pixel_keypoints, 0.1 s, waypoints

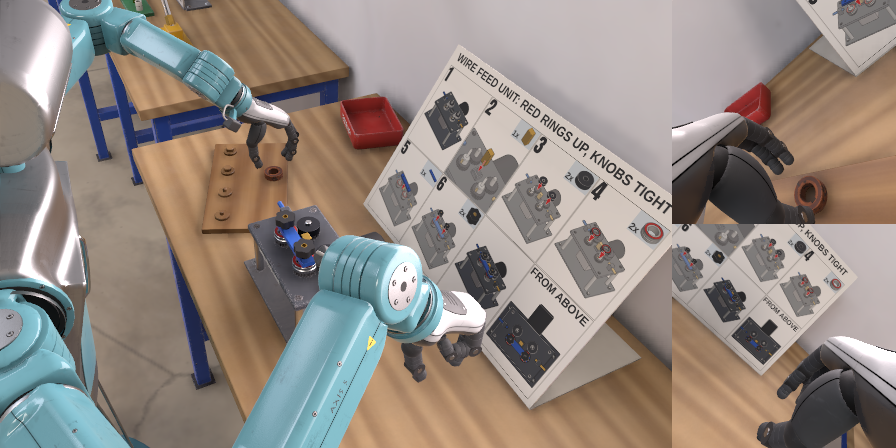R 115 157 716, -1 76 65, 90 -27 34, 18, tips 15 23 124, 15 70 125, 7 44 74. L -124 -131 1253, -1 76 65, -85 34 -41, 47, tips 15 -16 124, 24 -78 125, 6 -78 125. Base. Camera 773, 2 -76 -65

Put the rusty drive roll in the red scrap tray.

R614598498584717498616698500t500500500i500500500m500500500 L433320501422408502450394500t501499500i501501500m500501500 B500500500
